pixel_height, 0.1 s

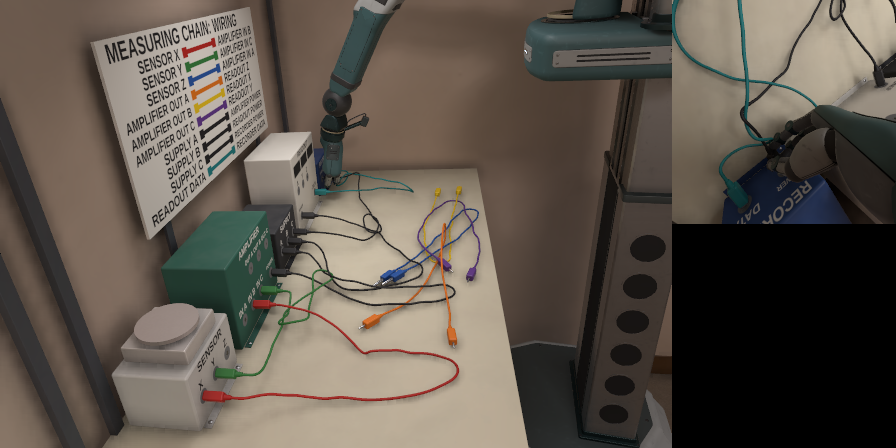R -62 516 1365, -19 70 68, -12 67 -73, 7, tips 18 35 125, 29 57 126, 5 58 126. Base. Camera 567, -4 44 90, 100 9 0

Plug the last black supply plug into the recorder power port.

R329175051500500500493t503538480i491481491m500480489 B500500500
